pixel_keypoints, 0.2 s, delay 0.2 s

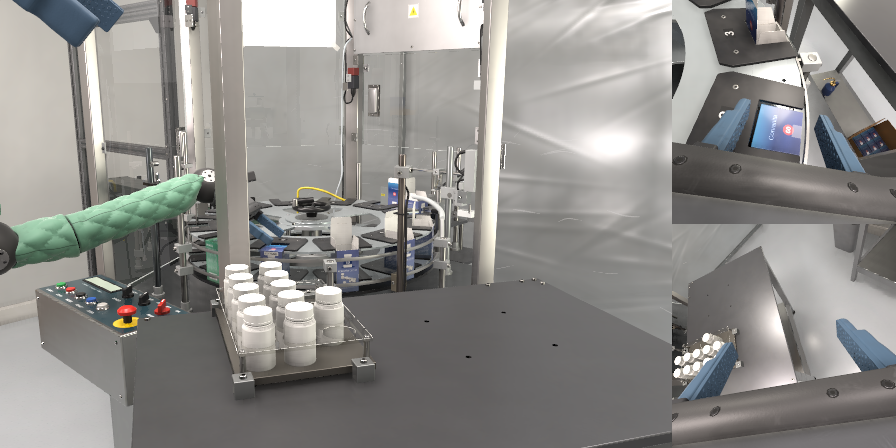R -161 -136 404, 71 59 38, 19 36 -91, 110. L -154 29 1525, 80 60 -7, -24 21 -95, 72. Camera 422, 0 -98 -22

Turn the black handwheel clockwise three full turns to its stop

R108075500268181500234195500 L399463498430513498443500498
